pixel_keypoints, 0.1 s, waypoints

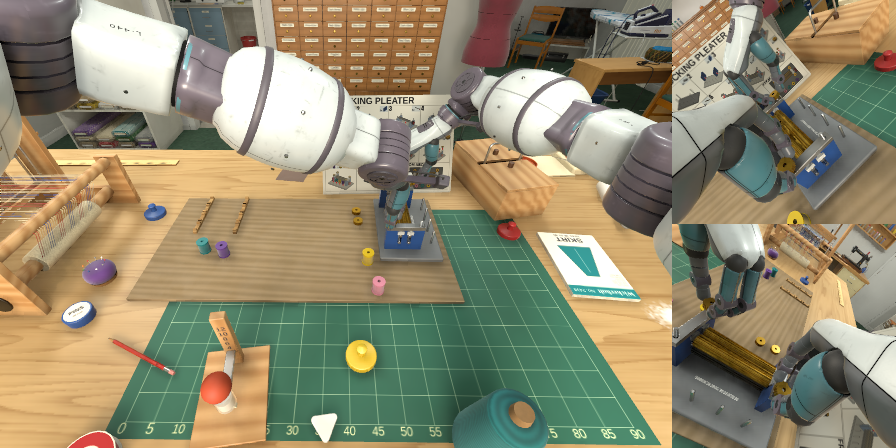R 210 -128 840, 1 75 66, -100 -1 2, 18, tips 22 38 153, 34 76 154, 9 77 155. L 132 -17 714, 0 75 66, -29 63 -72, 18, tips 21 -38 153, 34 -76 155, 9 -75 154. Base. Head 0 41. Camera 585, 0 -75 -66

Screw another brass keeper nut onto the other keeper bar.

R581370503578432502569431503t501511497i499497499m500494498 L562424505553493512556484497t501489497i499506498m500505498 B500500500 E500501
